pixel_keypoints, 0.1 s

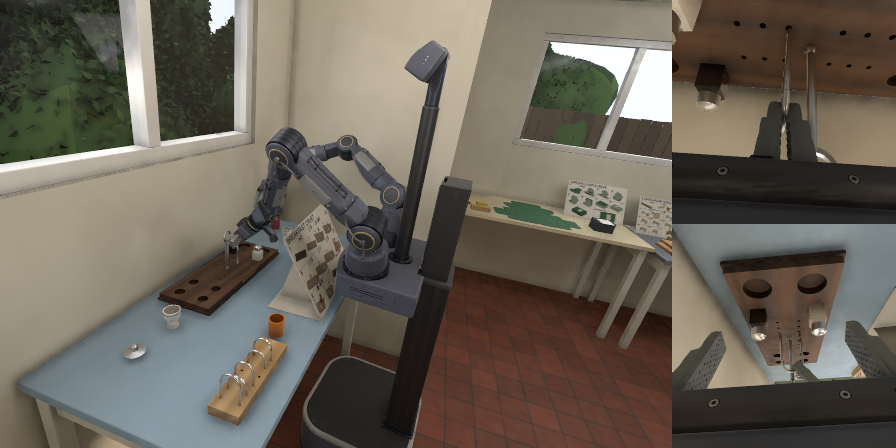R -309 -73 1534, -27 94 -21, 95 21 -24, 107. L -383 77 1303, -67 59 44, -31 32 -90, 5. Base. Camera 721, 11 -92 -37

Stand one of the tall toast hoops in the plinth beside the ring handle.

R439438500 L416500501397529505400527497 B500500500
